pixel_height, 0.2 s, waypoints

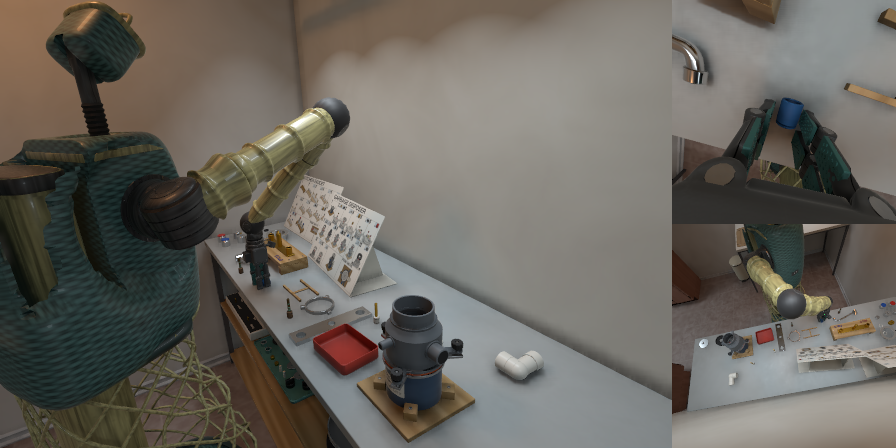R -327 644 1301, 0 100 0, 54 0 -84, 34. Base. Camera 667, -2 32 95, 100 7 0

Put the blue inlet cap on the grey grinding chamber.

R260280022500500500480
